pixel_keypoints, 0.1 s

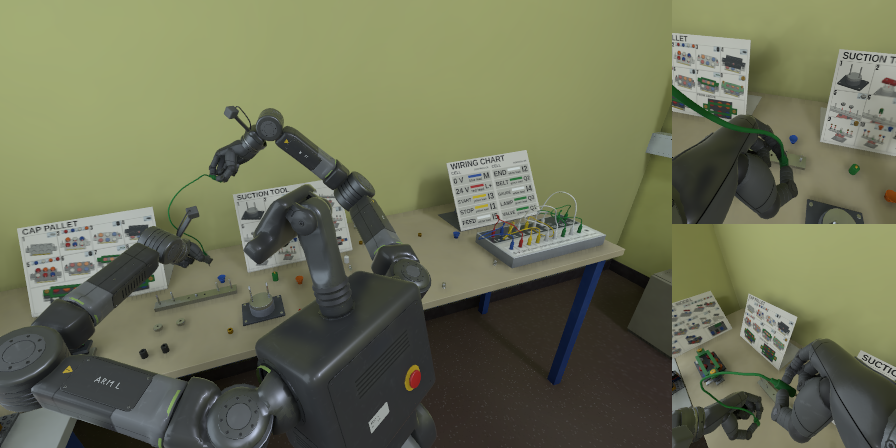R -333 -115 908, -39 92 -5, -72 -28 64, 1, tips 18 34 106, 19 56 108, 7 45 63, -10 43 56, -22 42 51. L -371 102 953, 47 49 74, 72 27 -64, 2, tips 19 -34 107, 19 -56 108, 6 -45 63, -10 -43 56, -22 -42 51. Base. Camera 1496, -6 -89 -46

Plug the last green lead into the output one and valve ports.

R402403525386460528384459522t500505498i501495497m500499500r501499500l501500500 L325505461362538466360535461t500496498i501506497m500500500r500500500l500500500 B500500500
